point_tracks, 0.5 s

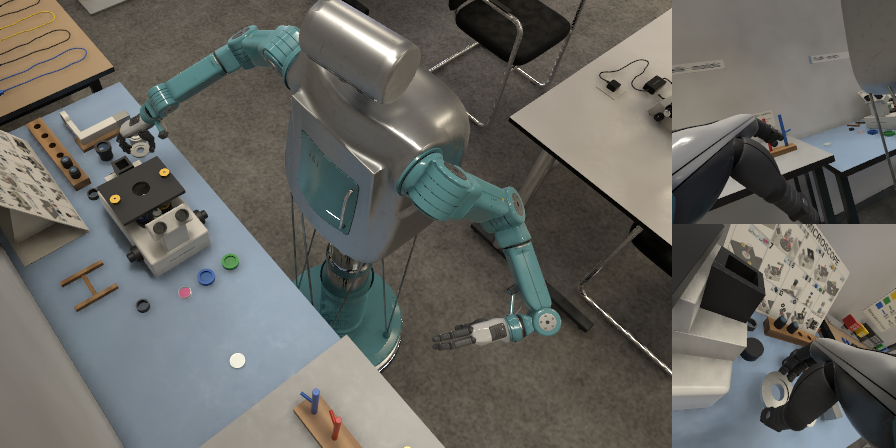R -593 -226 1771, -6 54 84, -100 0 -7, 51, tips 15 13 124, 21 79 125, 4 78 125. L 273 268 1422, -76 21 62, 60 -13 79, 96, tips 15 12 123, 21 -106 124, 4 -106 125. Base. Camera 1471, 6 -54 -84
0: (129.2, 120.8, 1.670)
1: (150.5, 148.1, 1.773)
2: (126.6, 147.9, 1.769)
3: (0.015, 0.013, 0.124)
4: (0.021, 0.079, 0.125)
5: (0.004, 0.078, 0.125)
10: (493.7, 328.7, 1.348)
11: (458.3, 327.2, 1.467)
12: (436.7, 340.6, 1.376)
13: (0.015, 0.012, 0.123)
14: (0.021, -0.106, 0.124)
15: (0.004, -0.106, 0.125)
base: (0.000, 0.000, 0.000)

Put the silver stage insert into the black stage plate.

0: (124.6, 105.5, 1.562)
1: (144.7, 136.9, 1.662)
2: (125.1, 134.5, 1.663)
3: (0.016, 0.026, 0.123)
4: (0.021, 0.072, 0.125)
5: (0.005, 0.071, 0.124)
10: (493.7, 328.8, 1.348)
11: (458.3, 327.3, 1.467)
12: (436.7, 340.6, 1.376)
